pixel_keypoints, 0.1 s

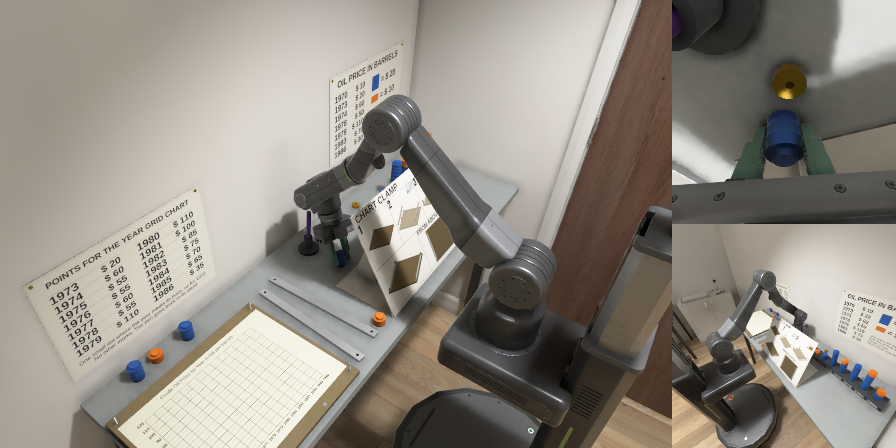R 15 101 1477, 22 91 35, 79 -38 49, 33. Base. Camera 1011, 1 -78 -62

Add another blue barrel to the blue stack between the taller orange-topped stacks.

R495492498501550503507546493 B500500500
